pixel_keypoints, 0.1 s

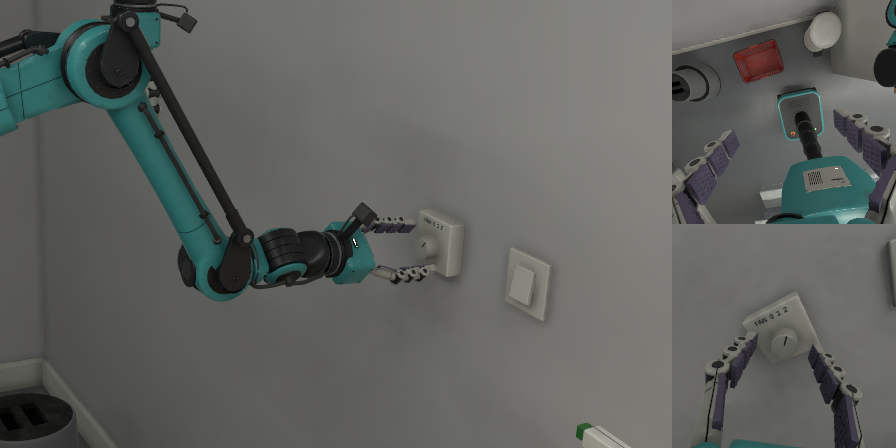R 121 38 1741, 79 -3 62, 36 83 -42, 70. L -305 -161 1692, -6 95 30, 52 29 -80, 116. Camera 1759, 6 -95 -31

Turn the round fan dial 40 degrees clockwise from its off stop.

R489541480539500481562574480 L299222500316355500283326500
